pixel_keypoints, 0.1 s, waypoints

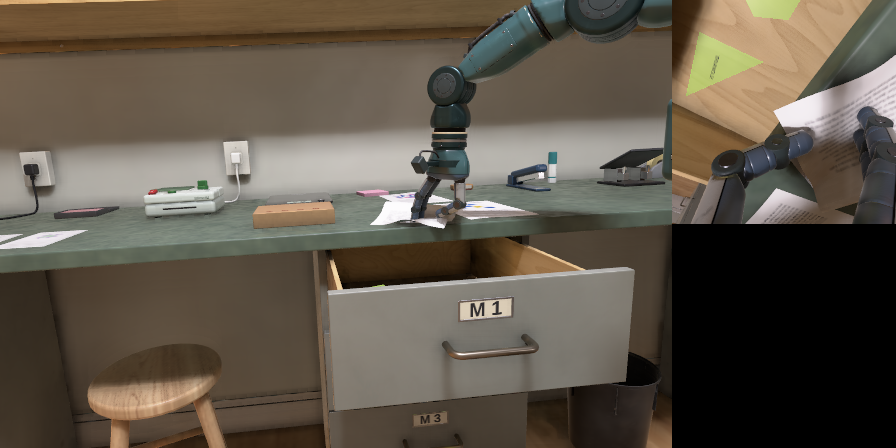R 196 -8 754, 0 98 22, -67 -16 72, 34, tips 0 12 108, 10 60 124, -10 60 123. Camera 336, -5 -98 -18

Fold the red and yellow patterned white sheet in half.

R610382497618486499596480494t500500500i500500500m500500500
